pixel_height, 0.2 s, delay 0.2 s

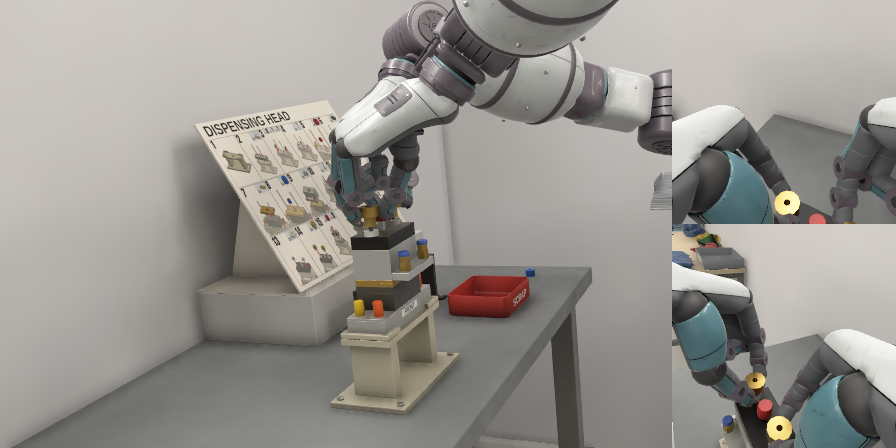R 47 168 1055, 14 91 -38, -95 1 -31, 8, tips 20 38 153, 24 77 154, 8 56 78. L 22 168 985, -14 91 39, 95 1 31, 8, tips 22 -38 153, 23 -78 155, 9 -56 78. Camera 404, -2 18 98, 99 11 0

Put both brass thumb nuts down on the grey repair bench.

R386192241500500500492t502509498i501491498m500500500 L369204240500500500492t501490498i501510497m500500500
